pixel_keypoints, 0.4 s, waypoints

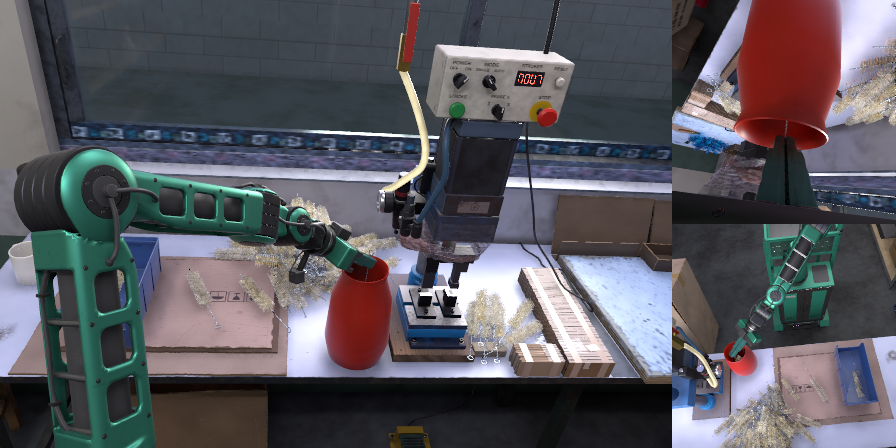R 72 84 1162, 58 29 76, -62 -46 64, 1. Camera 929, 8 -85 -52

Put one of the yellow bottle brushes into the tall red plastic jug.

R500545508532567510528562506
